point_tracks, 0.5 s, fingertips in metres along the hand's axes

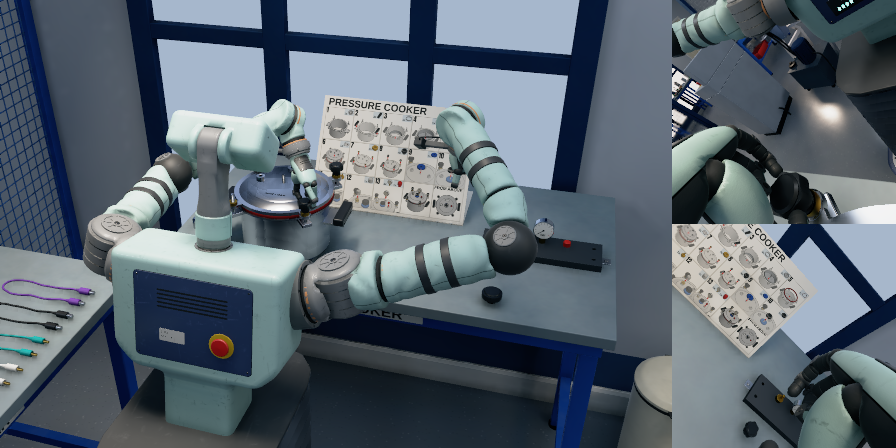R 258 -89 1646, 1 85 52, 34 -49 80, 28, tips 13 11 90, 13 67 91, 5 36 62. L -70 -43 1788, 1 86 51, -54 -43 73, 22, tips 14 -15 91, 14 -62 91, 6 -37 59. Base. Camera 1924, -1 -85 -52
0: (461.4, 128.7, 1.583)
1: (454.5, 185.8, 1.626)
2: (459.4, 175.6, 1.665)
3 thumb: (0.013, 0.011, 0.090)
4 index: (0.013, 0.067, 0.091)
5 middle: (0.005, 0.036, 0.062)
10: (302.7, 157.0, 1.727)
11: (299.7, 200.5, 1.803)
12: (309.0, 207.9, 1.773)
13 thumb: (0.014, -0.015, 0.091)
14 index: (0.014, -0.062, 0.091)
15 middle: (0.006, -0.037, 0.059)
base: (0.000, 0.000, 0.000)

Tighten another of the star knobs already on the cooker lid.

0: (460.9, 128.5, 1.583)
1: (454.0, 185.6, 1.627)
2: (459.0, 175.4, 1.665)
10: (302.3, 157.2, 1.726)
11: (294.4, 204.2, 1.788)
12: (313.7, 204.0, 1.788)
13 thumb: (0.013, -0.014, 0.091)
14 index: (0.014, -0.065, 0.091)
15 middle: (0.006, -0.037, 0.061)
